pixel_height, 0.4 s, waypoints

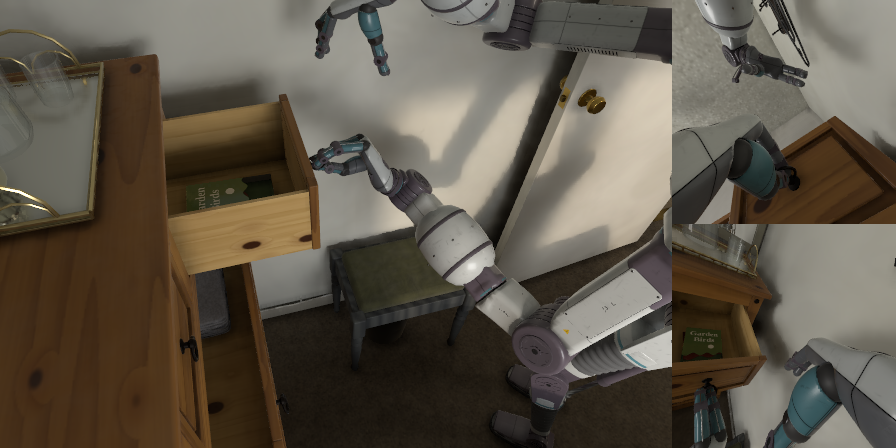R 33 517 884, 0 100 0, -87 0 50, 119, tips 21 -14 152, 30 130 154, 6 130 155. L -34 699 774, -96 -5 -26, -5 100 -2, 0, tips 17 -54 151, 26 -63 154, 5 -67 155. Camera 1063, 0 76 65, 100 0 0

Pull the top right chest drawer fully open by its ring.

R351057545t500500500i500500500m500500500 L340158362500500500500t508478491i503517492m501510495
